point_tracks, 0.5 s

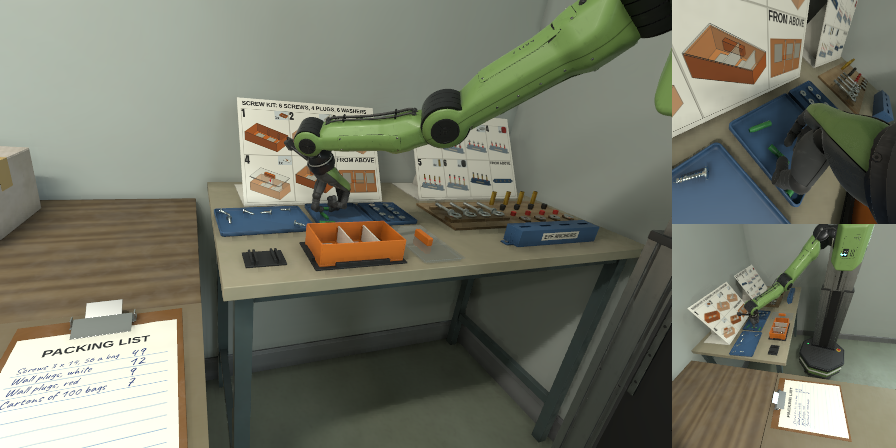R -26 -27 967, -21 92 33, 75 -7 66, 9, tips 18 29 107, 18 65 108, 7 43 74, -10 40 66. Base. Camera 1156, 11 -92 -37
0: (334.5, 167.9, 0.928)
1: (320.5, 212.9, 0.957)
2: (329.2, 212.4, 0.977)
3: (0.018, 0.029, 0.107)
4: (0.018, 0.065, 0.108)
5: (0.007, 0.043, 0.074)
6: (-0.010, 0.040, 0.066)
base: (0.000, 0.000, 0.000)

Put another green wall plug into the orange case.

0: (334.2, 173.9, 0.936)
1: (318.9, 217.9, 0.965)
2: (327.5, 217.5, 0.985)
6: (-0.010, 0.040, 0.065)
base: (0.000, 0.000, -0.001)
